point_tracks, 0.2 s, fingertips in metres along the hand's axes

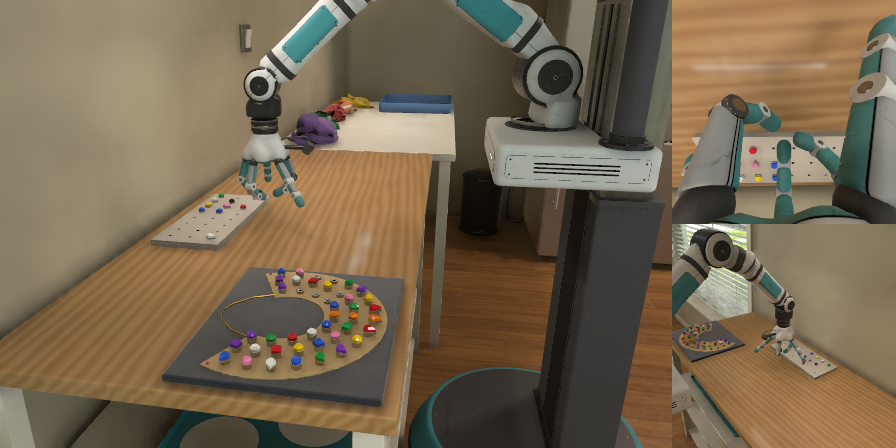R -155 -61 1273, 1 94 33, -91 14 -39, 22, tips 0 -19 133, 112 -36 130, 11 15 133, -11 15 133, -112 -36 129. Base. Camera 444, -1 -94 -34
0: (264.6, 144.3, 1.233)
1: (276.0, 195.2, 1.281)
2: (258.3, 197.5, 1.265)
3 thumb: (0.000, -0.019, 0.133)
4 index: (0.112, -0.036, 0.130)
5 middle: (0.011, 0.015, 0.133)
6 ring: (-0.011, 0.015, 0.133)
7 little: (-0.112, -0.036, 0.129)
base: (0.000, 0.000, 0.000)

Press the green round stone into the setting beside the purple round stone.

0: (248.1, 140.0, 1.281)
1: (260.1, 189.5, 1.326)
2: (242.3, 190.8, 1.317)
7 little: (-0.112, -0.036, 0.130)
